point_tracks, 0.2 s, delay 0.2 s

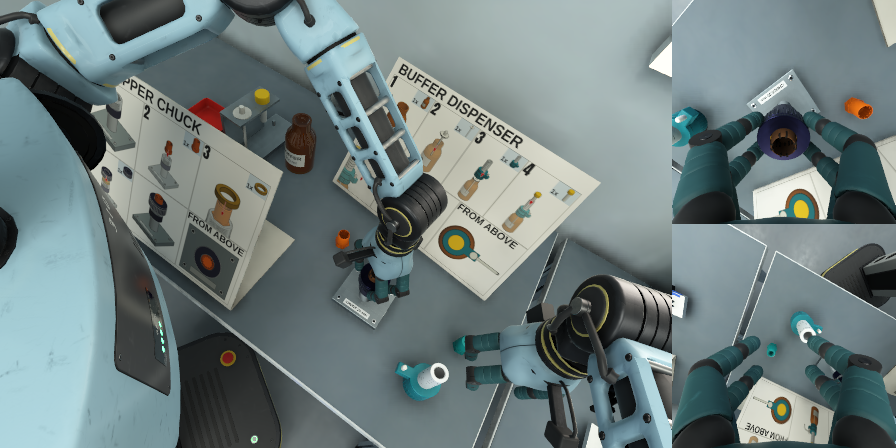R 212 196 491, -12 52 85, -98 -19 -3, 48, tips 19 -32 131, 19 32 131, -19 32 131, -19 -32 131. L 69 93 656, -12 52 85, -32 -83 46, 40, tips 19 27 130, 19 -29 131, -19 -28 131, -19 28 130. Base. Camera 695, 12 -52 -85
0: (552.5, 351.1, 0.390)
1: (521.6, 376.6, 0.492)
2: (471.3, 367.4, 0.490)
3: (0.019, -0.032, 0.131)
4: (0.019, 0.032, 0.131)
5: (-0.019, 0.032, 0.131)
6: (-0.019, -0.032, 0.131)
10: (391.3, 243.4, 0.555)
11: (368.2, 261.0, 0.670)
12: (380.9, 291.3, 0.642)
13: (0.019, 0.027, 0.130)
14: (0.019, -0.029, 0.131)
15: (-0.019, -0.028, 0.131)
16: (-0.019, 0.028, 0.130)
base: (0.000, 0.000, 0.000)

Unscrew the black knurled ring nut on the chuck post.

0: (552.5, 350.8, 0.390)
1: (521.5, 376.3, 0.492)
2: (471.3, 367.2, 0.490)
10: (391.5, 244.1, 0.554)
11: (384.9, 261.3, 0.674)
12: (363.1, 292.3, 0.637)
13: (0.018, 0.035, 0.130)
14: (0.019, -0.035, 0.131)
15: (-0.019, -0.036, 0.131)
16: (-0.019, 0.035, 0.131)
